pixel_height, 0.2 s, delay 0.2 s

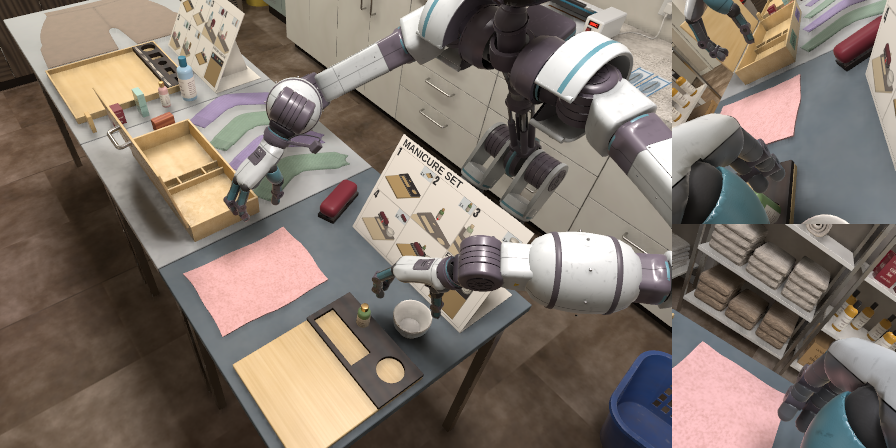R -160 890 879, 0 100 0, -82 0 -57, 66, tips 21 15 153, 30 101 155, 6 101 155. L 195 948 653, -2 100 -2, 87 1 -49, 109, tips 21 7 153, 29 -123 155, 5 -122 155. Base. Camera 1064, 2 73 68, 100 -3 0

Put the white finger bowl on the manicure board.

R258205174500500500501t500500500i500500500m500501500 L416299115502501498501t500500500i500500500m500499500 B500500500
